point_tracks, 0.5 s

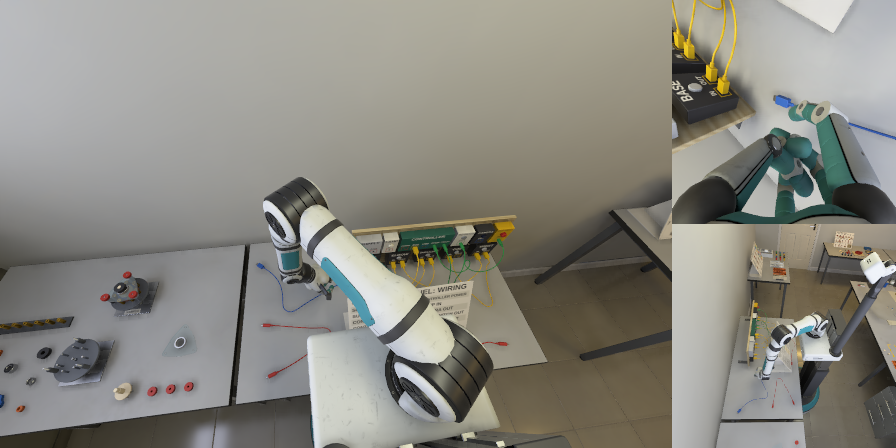R -22 228 1063, 49 31 81, -85 -4 53, 26, tips 0 32 91, 22 -7 147, -6 -6 129, -10 20 145, 18 4 106. Base. Camera 1874, 0 -60 -80
0: (312.8, 275.5, 0.965)
1: (334.4, 280.8, 1.050)
2: (324.8, 279.0, 1.075)
3: (0.000, 0.032, 0.091)
4: (0.022, -0.007, 0.147)
5: (-0.006, -0.006, 0.129)
6: (-0.010, 0.020, 0.145)
7: (0.018, 0.004, 0.106)
base: (0.000, 0.000, 0.000)

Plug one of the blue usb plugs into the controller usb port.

0: (316.9, 278.8, 0.976)
1: (336.5, 280.8, 1.070)
2: (326.1, 281.9, 1.089)
3: (0.000, 0.028, 0.100)
4: (0.021, -0.007, 0.147)
5: (-0.008, -0.010, 0.124)
7: (0.018, 0.006, 0.100)
